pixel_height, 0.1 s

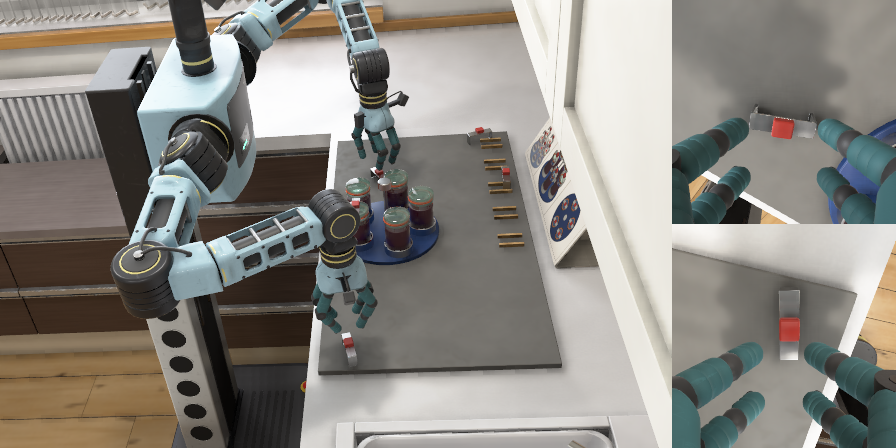R -75 982 1054, 0 100 0, -98 1 -19, 25, tips 19 -21 131, 19 21 131, -19 21 131, -19 -21 131. L 1 976 1567, 0 100 0, 56 0 -83, 43, tips 18 29 132, 19 -30 131, -19 -31 132, -19 31 131. Base. Camera 1064, -6 59 80, 100 9 0

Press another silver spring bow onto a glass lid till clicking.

R345316082500500500501t500500500i500500500m500500500r500501500 L377155087500478500486t500494500i500508500m500508500r500492500 B500500500
